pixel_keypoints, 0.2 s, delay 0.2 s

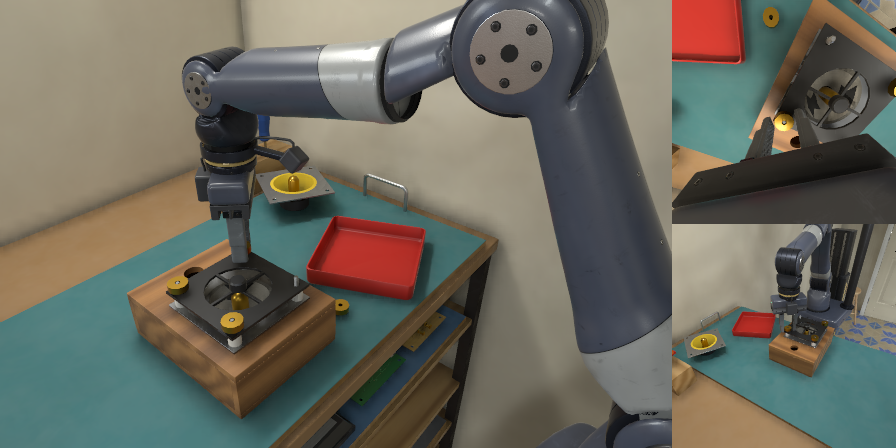R -131 29 684, 0 85 52, 7 52 -85, 32. Camera 511, 0 -85 -53

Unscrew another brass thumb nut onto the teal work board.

R395410500421518491389541510
